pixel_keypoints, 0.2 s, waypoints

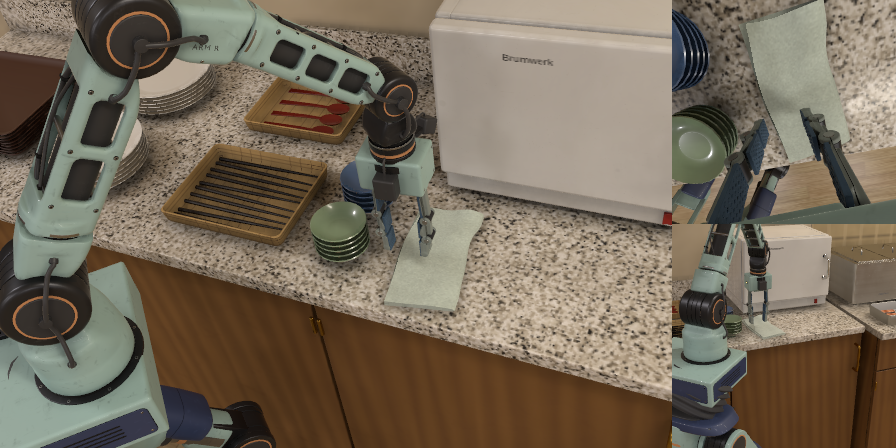R 109 22 1185, 17 70 70, 91 16 -38, 46. Camera 1734, -16 -71 -69

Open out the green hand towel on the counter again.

R560441503550520503590530503
